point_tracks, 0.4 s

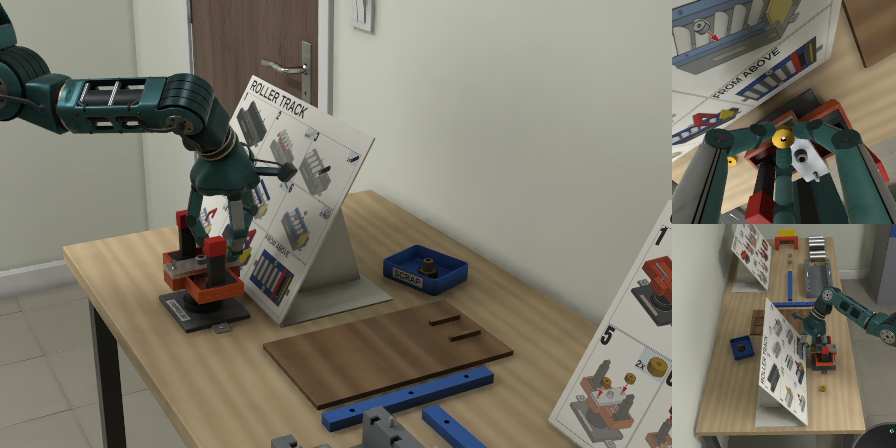R -161 33 1358, -1 92 38, -57 31 -76, 23, tips 0 -20 152, 17 10 152, -17 10 152. Base. Camera 646, 1 -92 -38
0: (223.4, 168.5, 1.312)
1: (235.8, 240.8, 1.374)
2: (216.5, 250.3, 1.342)
3: (0.000, -0.020, 0.152)
4: (0.017, 0.010, 0.152)
5: (-0.017, 0.010, 0.152)
base: (0.000, 0.000, 0.000)

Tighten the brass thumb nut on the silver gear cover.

0: (223.6, 168.6, 1.312)
1: (225.4, 239.1, 1.380)
2: (227.5, 252.6, 1.335)
3: (0.000, -0.024, 0.152)
4: (0.021, 0.012, 0.152)
5: (-0.020, 0.012, 0.152)
